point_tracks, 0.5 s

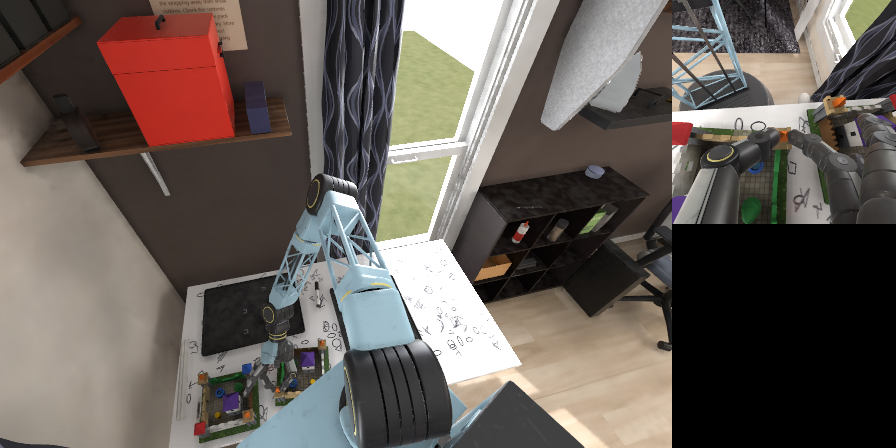R -207 572 1079, -3 99 13, -99 -1 -11, 9, tips 0 -17 176, 30 102 173, 0 15 178, -30 102 172. Base. Camera 1306, 0 -69 -72
0: (276.6, 352.8, 1.064)
1: (280.6, 384.4, 1.081)
2: (272.4, 384.8, 1.078)
3: (0.000, -0.017, 0.176)
4: (0.030, 0.102, 0.173)
5: (0.000, 0.015, 0.178)
6: (-0.030, 0.102, 0.172)
base: (0.000, 0.000, 0.000)

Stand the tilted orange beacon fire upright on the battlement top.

0: (276.8, 353.2, 1.067)
1: (279.6, 384.8, 1.083)
2: (273.9, 385.1, 1.081)
3: (0.000, -0.013, 0.175)
4: (0.030, 0.103, 0.172)
5: (0.000, 0.008, 0.176)
6: (-0.030, 0.103, 0.172)
